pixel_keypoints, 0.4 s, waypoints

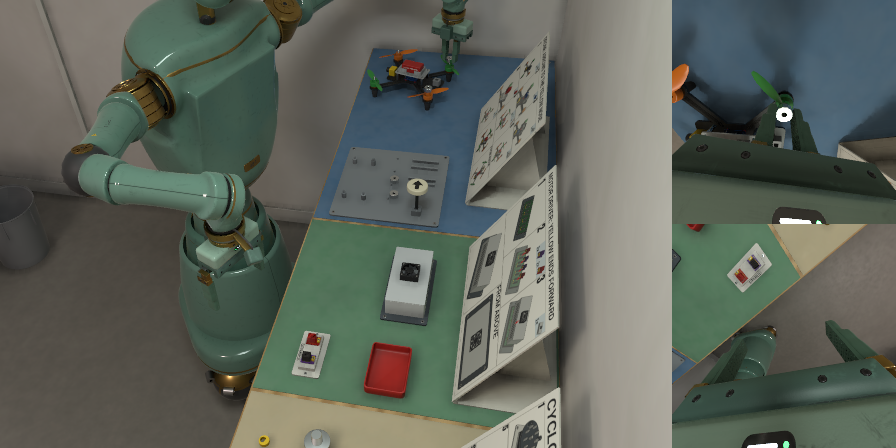R -182 107 1273, 4 73 68, -60 56 -56, 110. L 342 -501 2083, 5 73 68, 81 37 -45, 21. Base. Camera 2006, -4 -73 -68

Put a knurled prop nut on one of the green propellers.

R391516500 L615196501617253502607249500 B500500500
